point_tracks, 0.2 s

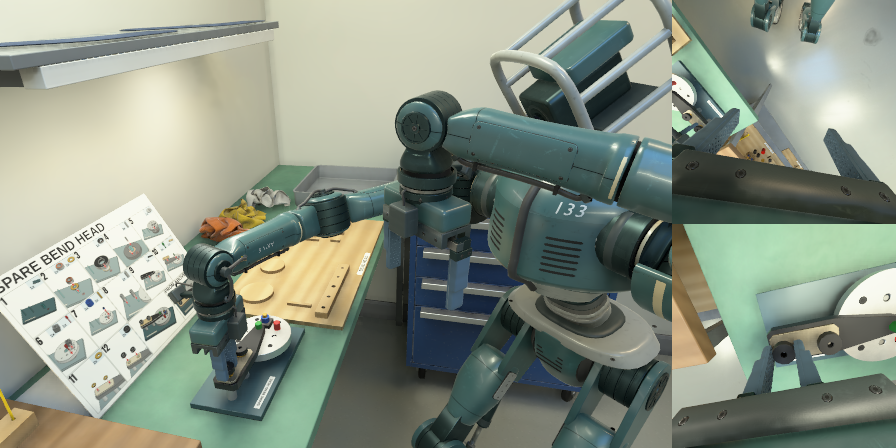R -195 254 829, 4 90 43, 23 -42 88, 27. L 114 71 620, 4 90 43, 53 35 -78, 110. Base. Camera 662, -4 -90 -43
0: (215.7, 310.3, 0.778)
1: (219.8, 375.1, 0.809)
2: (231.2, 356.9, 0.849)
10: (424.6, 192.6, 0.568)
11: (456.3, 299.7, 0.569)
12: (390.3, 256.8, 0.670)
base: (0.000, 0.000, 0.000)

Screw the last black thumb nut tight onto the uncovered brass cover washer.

0: (216.0, 310.2, 0.778)
1: (220.8, 369.3, 0.821)
2: (230.1, 363.2, 0.835)
10: (424.7, 192.9, 0.568)
11: (456.4, 300.1, 0.569)
12: (390.4, 257.1, 0.670)
